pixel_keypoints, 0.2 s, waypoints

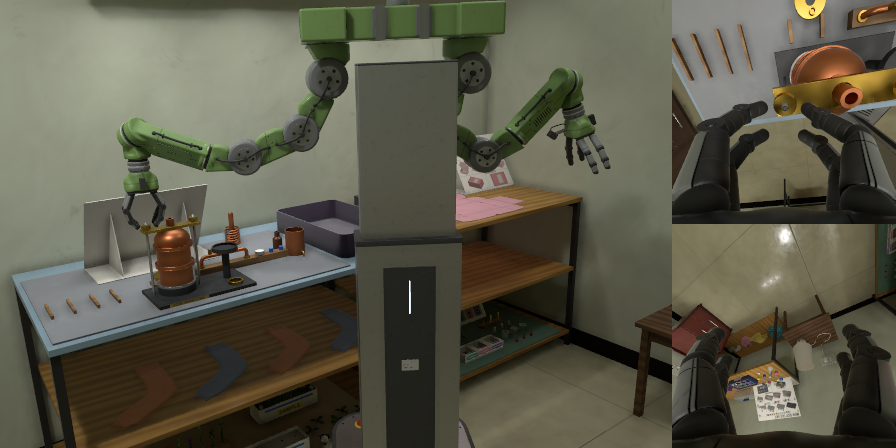R 750 -181 1772, 38 88 28, -9 -26 96, 126, tips 18 -74 147, 18 74 147, -18 74 147, -18 -74 147. L -547 -5 1711, 4 96 26, 91 -14 39, 36, tips 18 26 146, 18 -26 147, -18 -26 146, -18 26 147. Base. Camera 1454, -4 -96 -26

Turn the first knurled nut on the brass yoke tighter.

R738352501762414500737402500t500500500i500500500m500500500r500500500 L305441502319500501302504503t500501500i500499500m500500500r500499500 B500500501
